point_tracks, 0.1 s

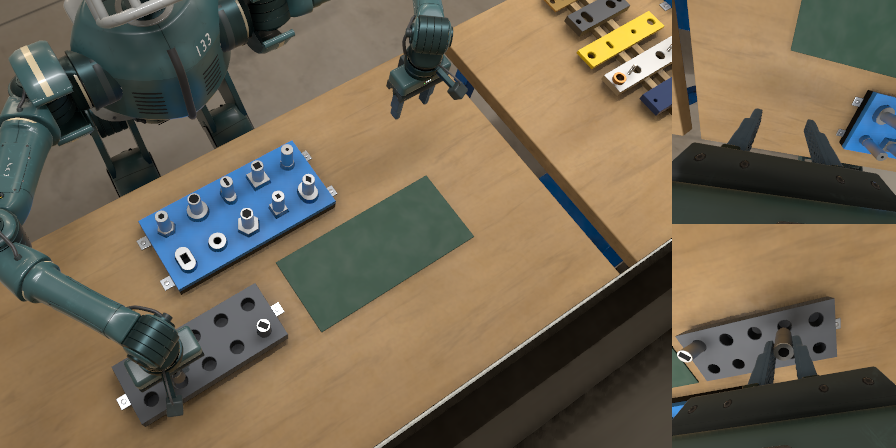R -275 250 1127, -6 41 91, -83 48 -27, 24. L 148 -238 1320, -7 41 91, -83 48 -28, 60. Base. Camera 1253, 6 -41 -91
0: (161.2, 354.2, 1.018)
1: (185.1, 363.3, 1.133)
2: (161.8, 377.2, 1.121)
10: (420.3, 66.2, 1.211)
11: (392.9, 112.3, 1.309)
12: (425.0, 95.2, 1.331)
base: (0.000, 0.000, 0.000)

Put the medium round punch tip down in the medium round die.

0: (162.5, 336.1, 1.004)
1: (180.2, 351.0, 1.116)
2: (169.4, 357.3, 1.110)
10: (420.2, 66.2, 1.211)
11: (392.8, 112.3, 1.309)
12: (424.9, 95.2, 1.331)
